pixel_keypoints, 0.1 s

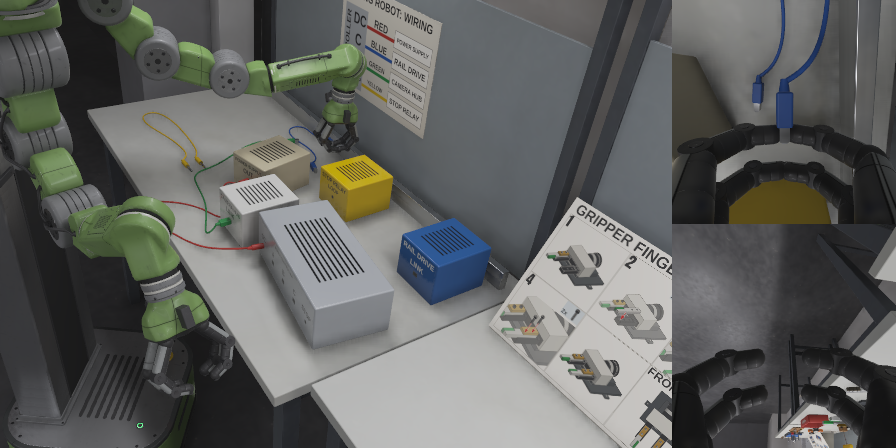R -207 244 966, 27 94 20, 75 -34 57, 30, tips 19 -23 131, 18 23 130, -18 23 131, -18 -23 131. L -5 -204 1767, -15 83 54, 91 -10 40, 2, tips 19 9 131, 18 -10 129, -18 -5 130, -18 6 129. Base. Camera 1726, 7 -82 -57

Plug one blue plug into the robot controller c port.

R338628494350747496377725493t500500500i500500500m500500500r500500500 L503327496499387495495388496t500493496i500510494m500510494r500491495 B500500500
